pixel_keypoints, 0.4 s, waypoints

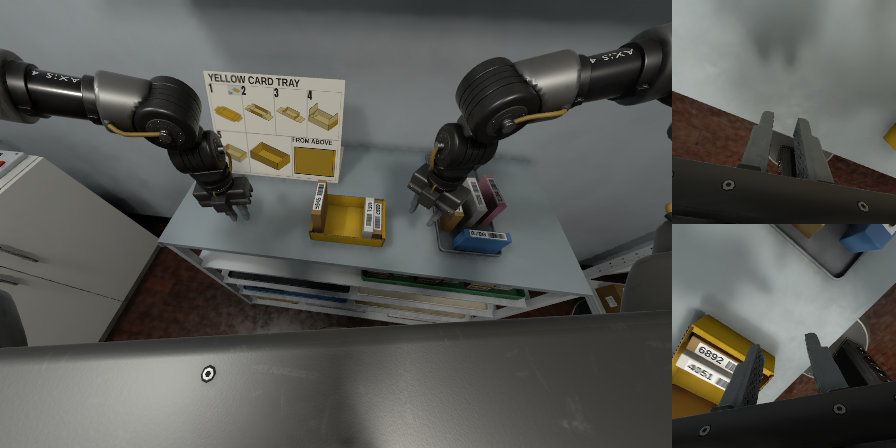R 214 -23 554, -1 53 85, 69 62 -38, 42. L -252 -22 589, 0 53 85, 100 -7 4, 22. Base. Head -3 58. Camera 586, 0 -53 -85

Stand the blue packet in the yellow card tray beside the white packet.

R657446456621480472634512456 L384440500 B500500500
